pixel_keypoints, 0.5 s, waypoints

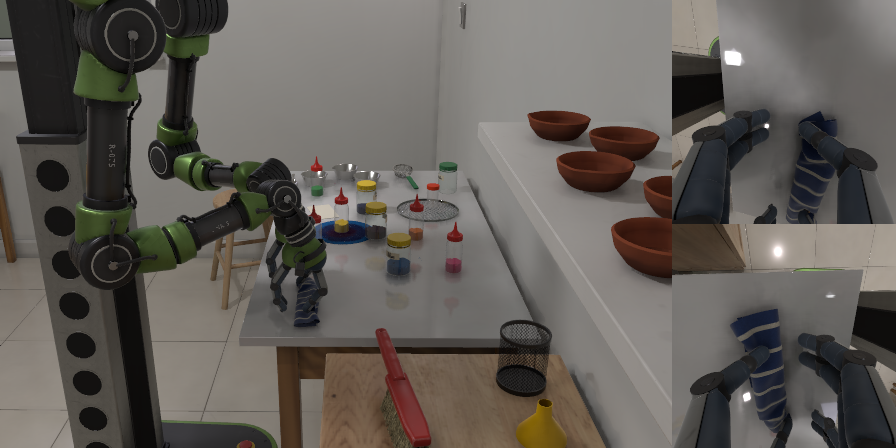R -85 166 1463, -18 92 36, -98 -16 -8, 31, tips 0 -25 146, 12 23 147, -12 23 147. L -106 120 1603, -14 92 37, 99 13 6, 31, tips 0 25 146, 12 -23 147, -12 -24 147. Base. Camera 728, -1 -93 -37

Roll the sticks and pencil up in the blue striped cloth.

R468540500470620500449614500t500501500i500500500m500500500 L460506497466581498441576497t500501501i500500500m500500500 B500500500
